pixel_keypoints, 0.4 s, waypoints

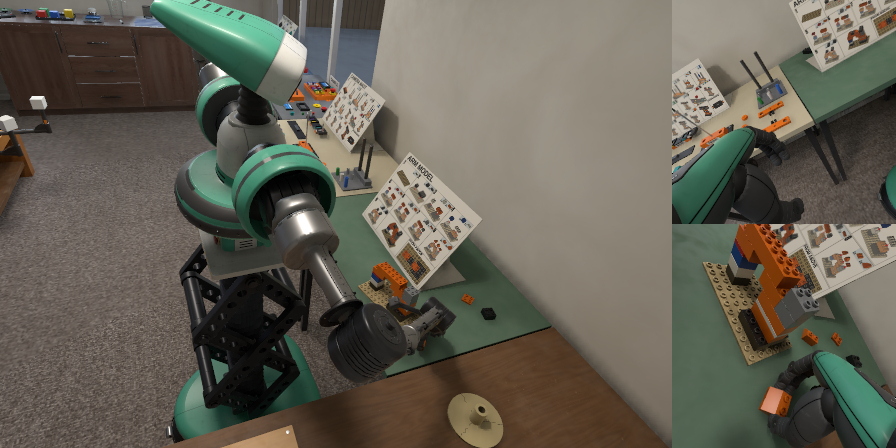R 233 319 1058, -11 86 51, 37 -44 82, 26, tips 15 24 124, 25 65 126, 8 65 126, -10 40 60, -21 39 54. L -345 -229 1460, -1 87 49, -91 19 -37, 50, tips 15 -14 124, 24 -79 125, 7 -79 125, -10 -40 66, -21 -39 59. Base. Camera 884, 11 -79 -60

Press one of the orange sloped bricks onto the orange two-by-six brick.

R596615487584671494586659483t503531489i497484494m498484494r500501497l500500499 L405362500397410498418407501t500500500r500500499l500500500 B500500500
